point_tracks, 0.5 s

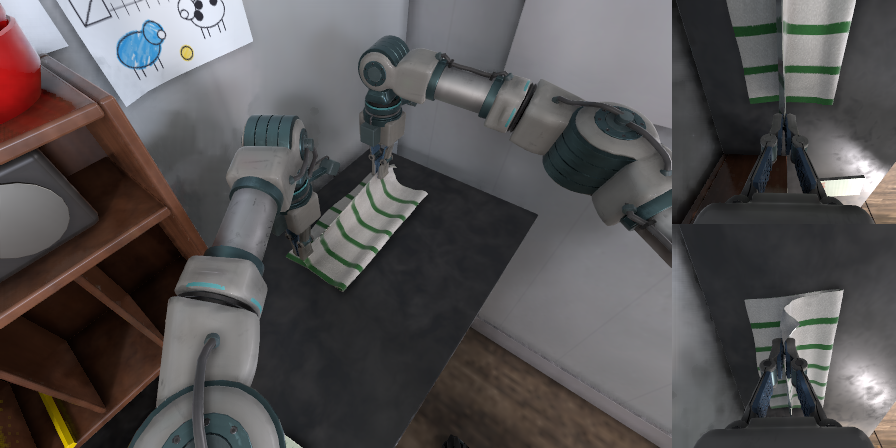R 93 -114 690, 7 65 76, 76 46 -46, 2. L -58 43 569, 7 65 76, 76 46 -47, 2. Camera 1358, -8 -65 -76
0: (381.3, 117.9, 0.599)
1: (375.0, 166.8, 0.695)
2: (383.5, 170.8, 0.685)
10: (289.1, 198.9, 0.478)
11: (305.9, 250.8, 0.564)
12: (297.0, 244.5, 0.574)

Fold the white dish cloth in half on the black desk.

0: (372.8, 129.0, 0.629)
1: (365.8, 173.1, 0.727)
2: (374.6, 177.7, 0.717)
10: (282.1, 206.4, 0.512)
11: (297.0, 252.6, 0.601)
12: (288.3, 246.1, 0.611)
